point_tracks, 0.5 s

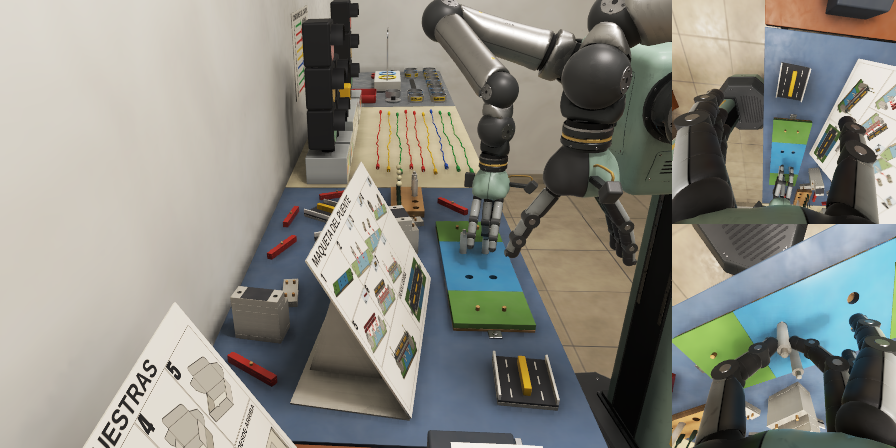R 342 16 1261, 2 93 37, -39 35 -85, 10, tips 0 -15 144, 23 79 144, 0 12 146, -23 79 144. L 324 32 777, 3 90 43, -100 0 7, 126, tips 0 76 145, 23 -74 147, 0 -74 147, -23 -74 147. Base. Camera 636, -3 -90 -43
0: (490.7, 179.2, 1.216)
1: (487.3, 227.6, 1.273)
2: (485.2, 232.4, 1.248)
3: (0.000, -0.015, 0.144)
4: (0.023, 0.079, 0.144)
5: (0.000, 0.012, 0.146)
6: (-0.023, 0.079, 0.144)
10: (580.7, 164.3, 0.726)
11: (513.9, 246.1, 0.782)
12: (621.6, 246.0, 0.772)
13: (0.000, 0.076, 0.145)
14: (0.023, -0.074, 0.147)
15: (0.000, -0.074, 0.147)
16: (-0.023, -0.074, 0.147)
base: (0.000, 0.000, 0.000)

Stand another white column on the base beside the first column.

0: (490.4, 182.5, 1.219)
1: (486.8, 231.4, 1.273)
2: (485.4, 234.7, 1.256)
3: (0.000, -0.004, 0.139)
4: (0.023, 0.078, 0.144)
5: (0.000, -0.006, 0.138)
6: (-0.023, 0.078, 0.144)
10: (580.6, 164.3, 0.726)
11: (513.8, 246.1, 0.782)
12: (621.5, 246.0, 0.772)
